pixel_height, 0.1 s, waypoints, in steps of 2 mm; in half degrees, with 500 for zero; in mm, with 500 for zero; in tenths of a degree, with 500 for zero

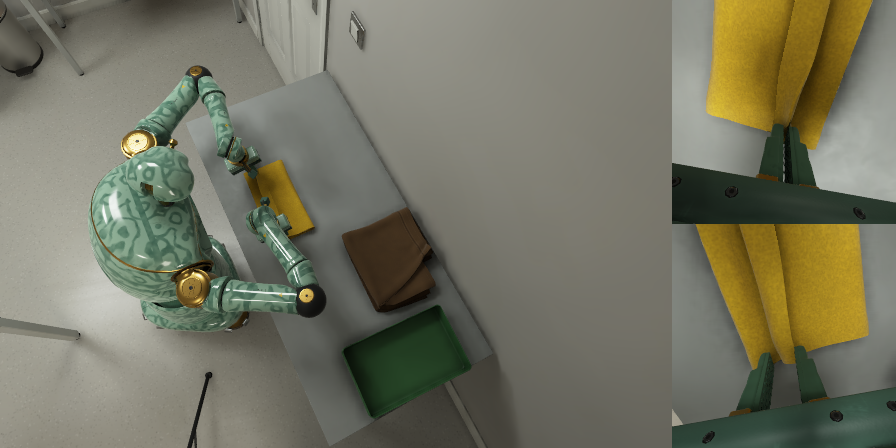R -103 1398 442, 22 97 10, 88 -24 41, 24. L -215 1397 683, 23 97 10, -88 25 -41, 4. Base. Camera 2224, 6 94 33, 100 -6 0

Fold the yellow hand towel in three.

R279234413500500501502 L251169414500500502520 B500500500
